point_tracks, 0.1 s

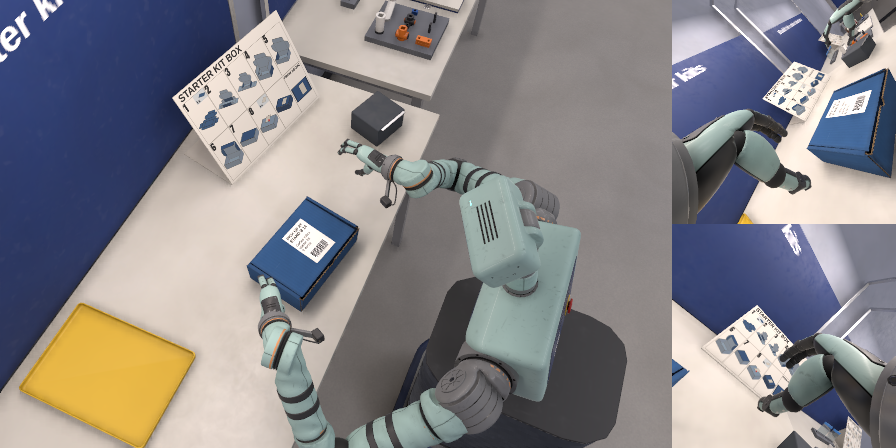R 36 -158 1425, -50 5 86, -60 -74 -31, 55, tips 13 5 105, 18 73 105, 3 73 105. L -140 164 1228, -14 14 98, 30 95 -9, 60, tips 12 -3 105, 18 -75 105, 3 -76 105. Base. Camera 2137, 0 -51 -86
0: (376.3, 152.9, 1.322)
1: (358.1, 171.8, 1.437)
2: (340.5, 148.9, 1.414)
3: (0.013, 0.005, 0.105)
4: (0.018, 0.073, 0.105)
5: (0.003, 0.073, 0.105)
10: (272.2, 297.6, 1.110)
11: (275.9, 315.9, 1.224)
12: (265.5, 280.6, 1.232)
13: (0.012, -0.003, 0.105)
14: (0.018, -0.075, 0.105)
15: (0.003, -0.076, 0.105)
base: (0.000, 0.000, 0.000)

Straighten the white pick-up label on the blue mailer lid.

0: (376.6, 153.0, 1.321)
1: (358.4, 172.0, 1.436)
2: (340.8, 148.9, 1.413)
3: (0.013, 0.005, 0.104)
5: (0.003, 0.073, 0.106)
10: (272.2, 297.1, 1.111)
11: (275.9, 315.6, 1.225)
12: (265.4, 280.2, 1.233)
13: (0.013, -0.003, 0.104)
